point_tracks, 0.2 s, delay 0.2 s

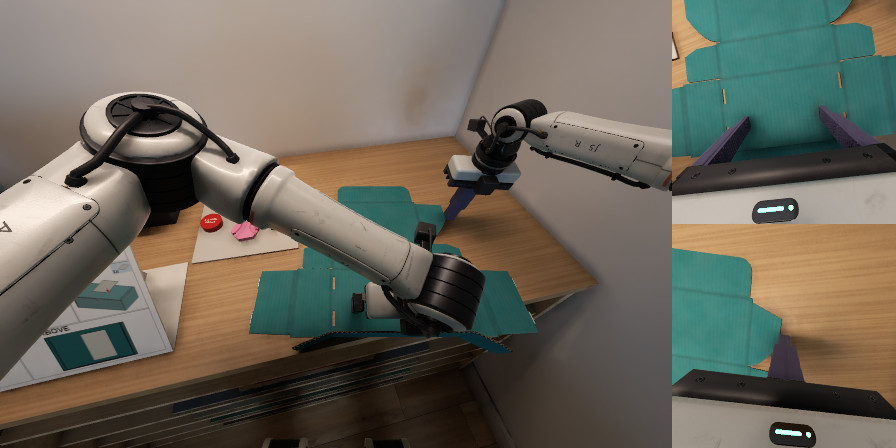R 286 -26 646, -7 56 83, 100 5 5, 0. L 107 159 498, 0 36 93, 100 -1 1, 128. Base. Head 0 49. Camera 497, 0 -66 -75
0: (474.4, 178.9, 0.546)
1: (445.7, 212.4, 0.645)
2: (453.5, 212.8, 0.646)
10: (407.1, 300.8, 0.386)
11: (428.9, 305.2, 0.499)
12: (352.3, 305.8, 0.498)
base: (0.000, 0.000, 0.000)
head: (0.001, 0.849)

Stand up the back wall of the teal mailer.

0: (484.2, 171.3, 0.541)
1: (435.0, 203.4, 0.621)
2: (454.8, 209.5, 0.638)
10: (405.7, 302.8, 0.393)
11: (428.1, 307.5, 0.505)
12: (352.2, 307.2, 0.505)
